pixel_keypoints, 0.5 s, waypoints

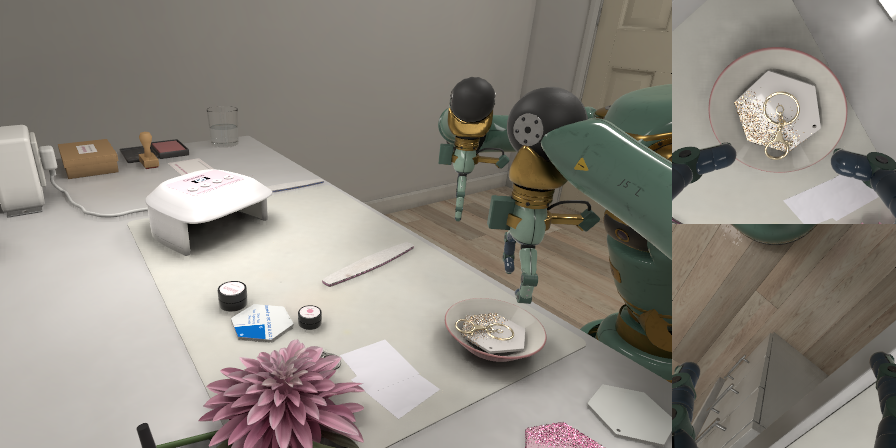R 205 -33 816, -1 91 42, -24 40 -88, 83, tips 0 -50 96, 0 49 97. L 187 67 515, -2 91 41, -12 41 -90, 42, tips 0 27 84, 0 -27 85. Camera 350, 2 -91 -41

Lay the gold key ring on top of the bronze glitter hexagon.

R630364500 L698429498682616494669567502t500500500i500499500
